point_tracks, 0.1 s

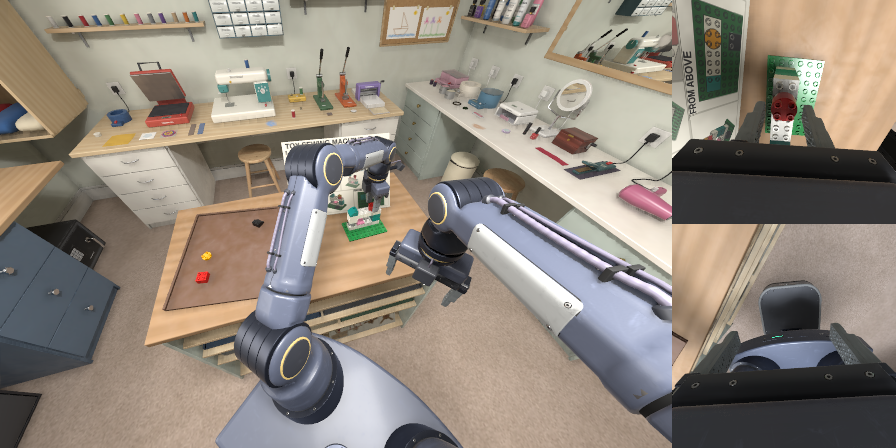R 168 123 462, 0 66 75, 82 43 -38, 110. L 136 -74 838, 0 66 75, 32 71 -63, 45. Base. Camera 691, 0 -66 -75
0: (436.0, 249.2, 0.372)
1: (387.6, 266.8, 0.487)
2: (448.3, 300.0, 0.438)
10: (375.7, 177.1, 0.748)
11: (375.1, 209.0, 0.818)
12: (367.8, 197.7, 0.859)
base: (0.000, 0.000, 0.000)

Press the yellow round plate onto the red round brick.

0: (436.1, 249.3, 0.372)
1: (387.7, 266.9, 0.486)
2: (448.3, 300.2, 0.438)
10: (371.4, 172.1, 0.727)
11: (371.5, 205.7, 0.795)
12: (363.5, 193.6, 0.838)
